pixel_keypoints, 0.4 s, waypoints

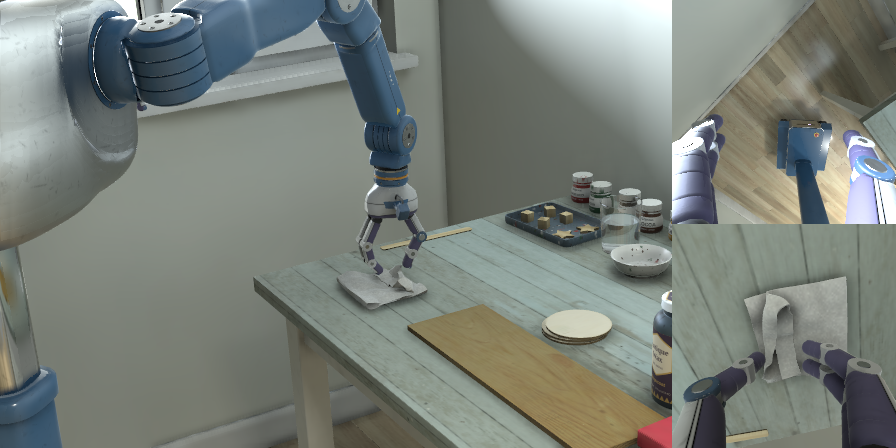R 99 67 1884, 2 94 33, -96 11 -26, 40, tips 0 -29 146, 12 28 147, -12 28 147. L -448 -236 2076, 7 94 34, 95 4 -32, 126, tips 0 75 145, 12 -74 147, -12 -74 147. Camera 759, -8 -94 -34

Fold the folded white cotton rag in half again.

R533434478553527479521537478t500500499i500500499m500500500 L262228500304319500239319500
